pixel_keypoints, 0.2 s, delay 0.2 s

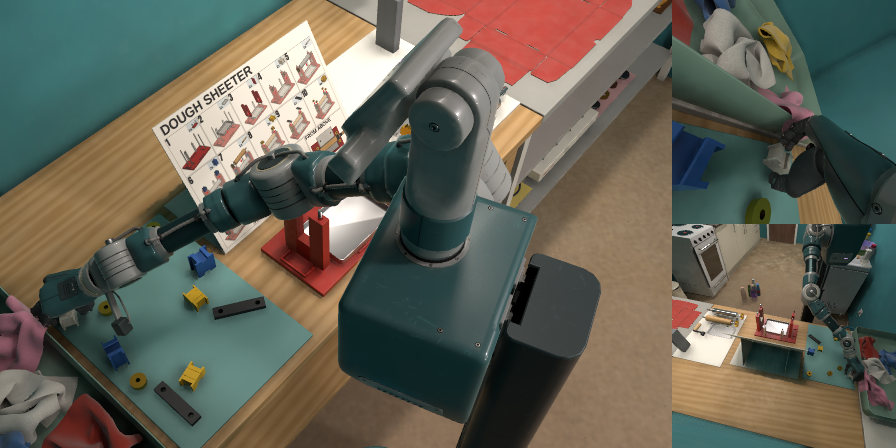R -504 169 1362, -25 35 90, -92 20 -33, 40, tips 15 19 125, 23 74 126, 7 75 125, -10 40 67, -21 39 60. Base. Camera 1220, 0 -60 -80

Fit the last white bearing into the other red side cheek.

R227609499247628499217638500t500502500i501499500m499499500r500500501l500500500 B500500500
